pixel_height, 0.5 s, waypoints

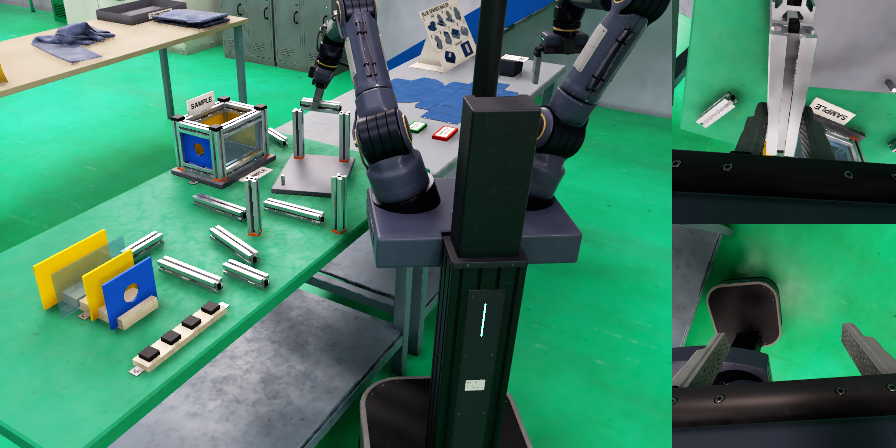R 593 537 1763, 0 100 0, 100 0 5, 110. L -62 686 2002, -27 96 5, -18 0 -98, 30. Base. Camera 888, 0 49 87, 100 0 0

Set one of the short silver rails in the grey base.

R557078351500500500500 L316132103499500493490 B500500500
